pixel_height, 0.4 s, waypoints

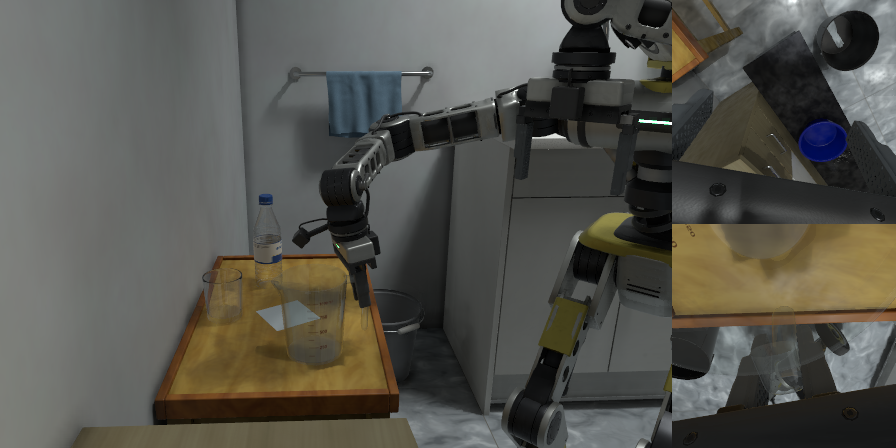R 46 431 900, 18 98 4, -25 1 97, 22. L 294 161 684, 0 100 0, 74 0 -68, 110. Camera 539, 0 31 95, 100 0 0

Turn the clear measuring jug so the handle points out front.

R363301105499521501478 L567176378
